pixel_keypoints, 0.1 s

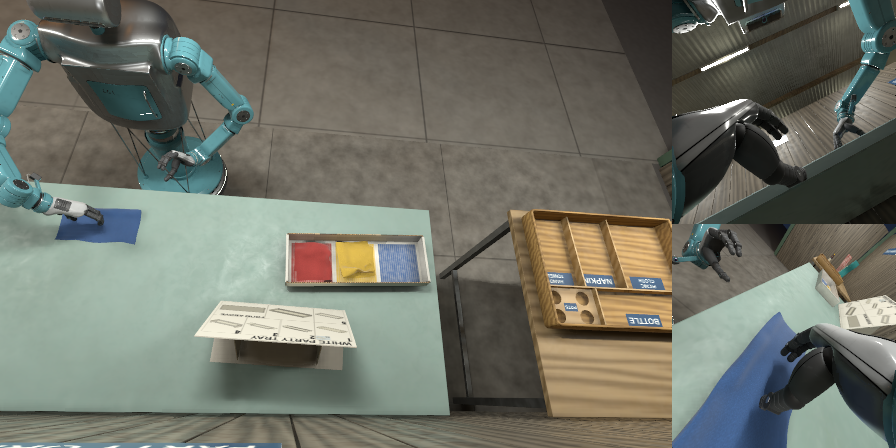R -851 -17 1265, -11 41 90, 99 7 9, 70, tips 15 5 124, 21 89 125, 4 89 126. L -663 -198 1427, -37 79 -49, -13 48 87, 60, tips 15 -9 124, 21 -84 125, 4 -84 126. Base. Camera 2076, 13 -42 -90

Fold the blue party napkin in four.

R237471517241494515269496516t500500500i500500500m500500500 L346391502331430498327414505t500500500i500500500 B500500500
